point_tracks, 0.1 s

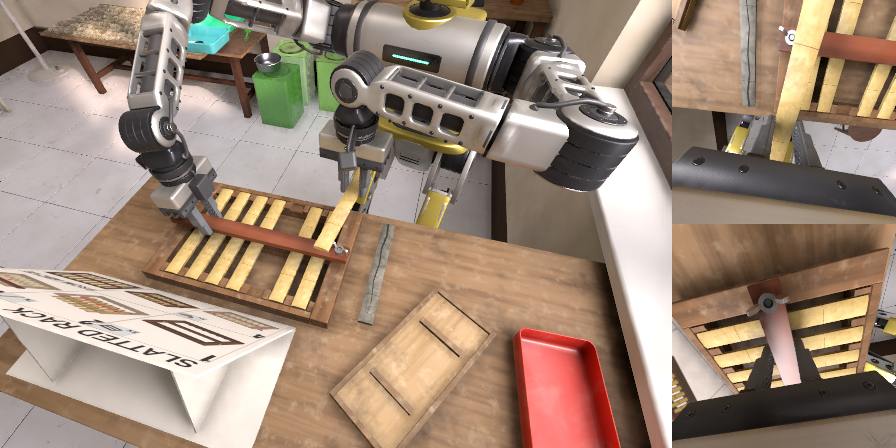R -248 -5 657, 17 66 73, 28 -75 60, 29. L 33 -68 623, 2 63 78, -92 -29 26, 25. Base. Camera 553, -2 -63 -77
0: (177.9, 174.1, 0.569)
1: (202.9, 230.1, 0.642)
2: (215.5, 211.7, 0.671)
10: (354.6, 132.6, 0.530)
11: (341.7, 183.3, 0.629)
12: (364.2, 189.7, 0.617)
base: (0.000, 0.000, 0.000)

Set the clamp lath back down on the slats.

0: (177.5, 173.8, 0.568)
1: (206.7, 224.3, 0.650)
2: (211.8, 216.8, 0.662)
10: (337.1, 123.5, 0.557)
11: (328.6, 174.3, 0.654)
12: (347.4, 178.6, 0.646)
